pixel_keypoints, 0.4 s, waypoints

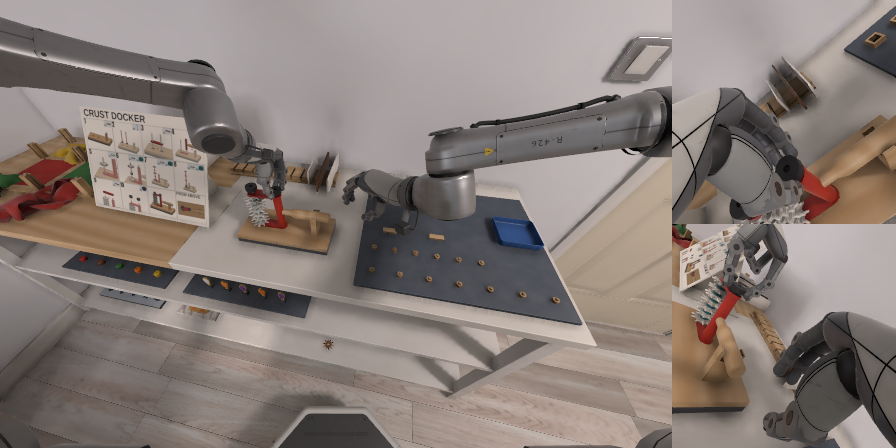R 53 -41 591, -28 41 87, -62 -77 16, 40, tips 14 23 134, 26 79 135, 7 79 136, -11 43 71. L -153 -87 600, -1 70 72, -27 69 -67, 22, tips 15 -30 134, 26 -68 136, 7 -69 135, -11 -47 60. Base. Head 0 46. Camera 530, 0 -70 -72

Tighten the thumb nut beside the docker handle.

R542433500529490499512459501t500499500r500500500 L427379503434450514442441492t499485496i499508498m500505498r500500500 B500500500 E500500
